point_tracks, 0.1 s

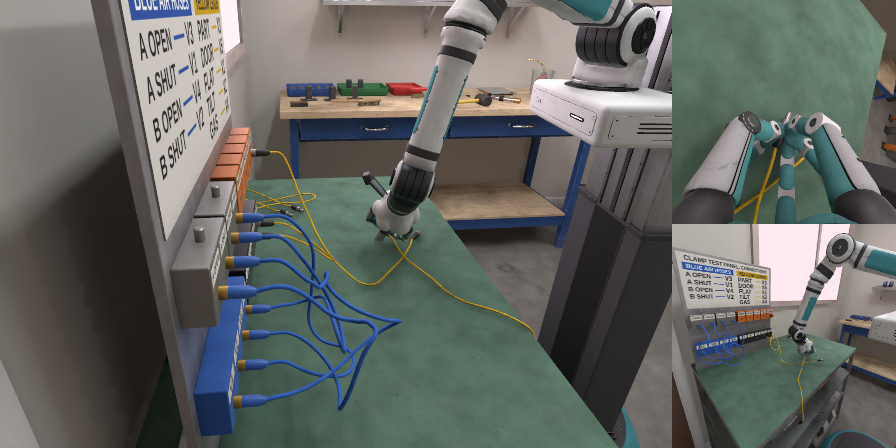R 124 11 1052, -8 36 93, 97 25 -2, 4, tips 0 -9 141, 8 -3 140, 5 7 139, -4 13 143, -11 -9 142. Base. Camera 520, 1 -90 -45
0: (396.6, 208.1, 0.941)
1: (381.3, 226.4, 1.053)
2: (391.1, 228.9, 1.052)
3: (0.000, -0.009, 0.141)
4: (0.008, -0.003, 0.140)
5: (0.005, 0.007, 0.139)
6: (-0.004, 0.013, 0.143)
7: (-0.011, -0.009, 0.142)
base: (0.000, 0.000, 0.000)

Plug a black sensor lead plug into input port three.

0: (396.0, 207.4, 0.944)
1: (378.0, 225.9, 1.054)
2: (389.0, 228.4, 1.055)
3: (0.000, 0.006, 0.130)
4: (-0.014, 0.004, 0.122)
5: (-0.008, -0.011, 0.123)
6: (0.010, -0.013, 0.120)
7: (0.013, 0.005, 0.122)
